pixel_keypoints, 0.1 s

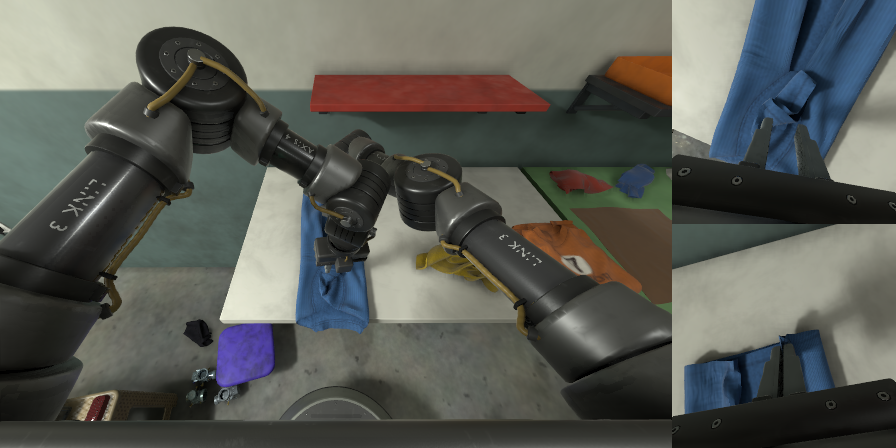R 24 -119 845, -1 15 99, 100 -1 2, 2. L -2 106 595, -13 53 84, 98 -8 20, 28. Base. Head 0 49. Camera 1391, 0 -66 -75

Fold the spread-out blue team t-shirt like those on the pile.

R509430497506447498509447498 L506532500507563501489565502 B500500500
